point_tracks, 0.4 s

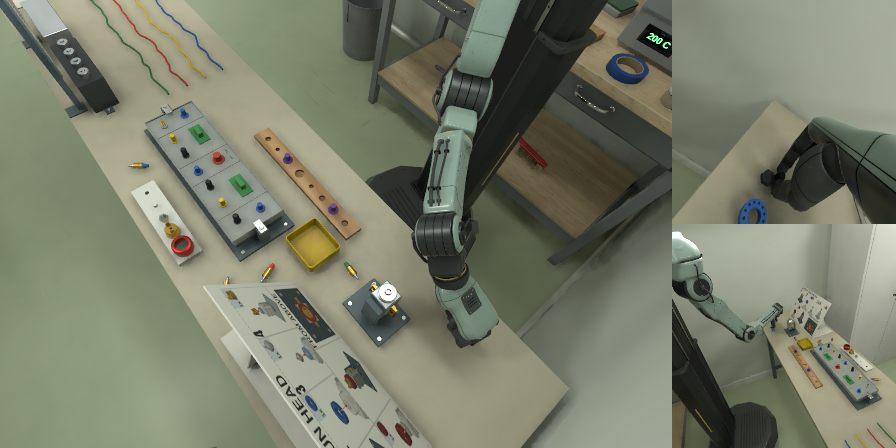R 261 210 779, -2 51 86, 60 70 -40, 2, tips 19 40 149, 22 69 150, 8 52 89, -13 48 79. Camera 799, 4 -47 -88
0: (478.4, 304.4, 0.676)
1: (454.7, 318.1, 0.784)
2: (462.3, 326.5, 0.775)
3: (0.019, 0.040, 0.149)
4: (0.022, 0.069, 0.150)
5: (0.008, 0.052, 0.089)
6: (-0.013, 0.048, 0.079)

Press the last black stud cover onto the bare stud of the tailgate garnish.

0: (486.0, 291.9, 0.634)
1: (460.4, 308.6, 0.741)
2: (467.4, 316.8, 0.733)
3: (0.021, 0.058, 0.143)
4: (0.024, 0.052, 0.144)
5: (0.008, 0.052, 0.082)
6: (-0.013, 0.048, 0.074)
